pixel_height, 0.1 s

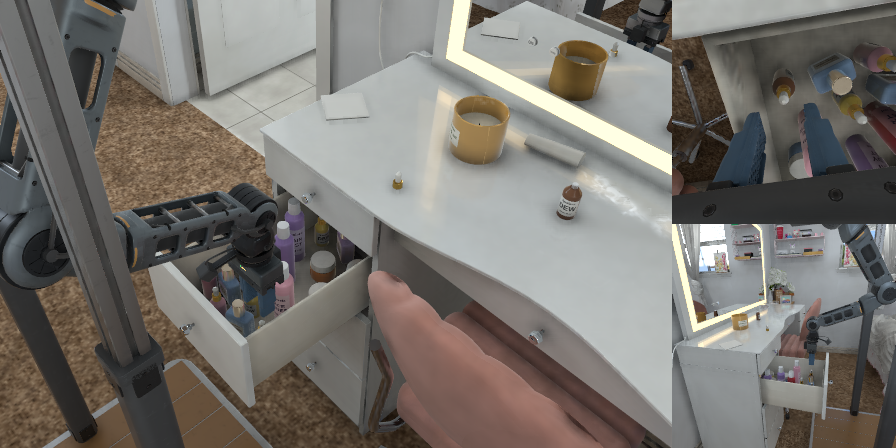R -125 941 779, 0 100 0, -69 0 72, 37. Camera 1097, 1 69 72, 100 -2 0

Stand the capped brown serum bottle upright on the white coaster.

R258302151
